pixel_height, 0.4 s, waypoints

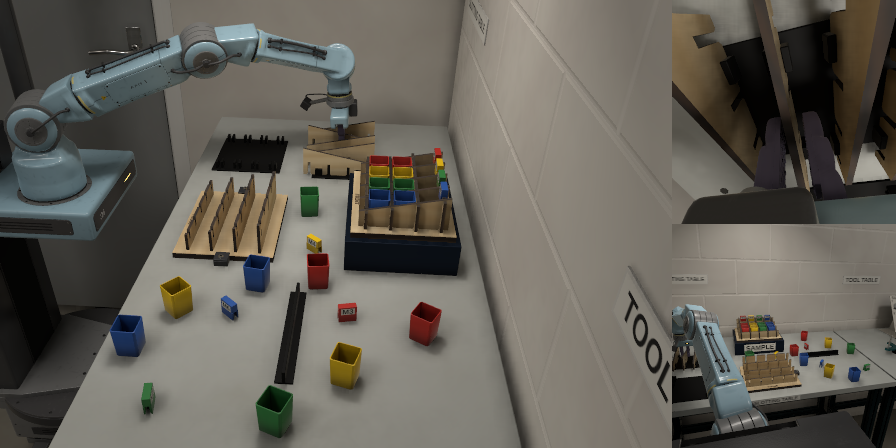R 32 686 1458, 8 100 0, -6 0 -100, 15. Base. Camera 731, 1 55 83, 100 -2 0

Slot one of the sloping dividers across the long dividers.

R341135044500500500500 B500500500
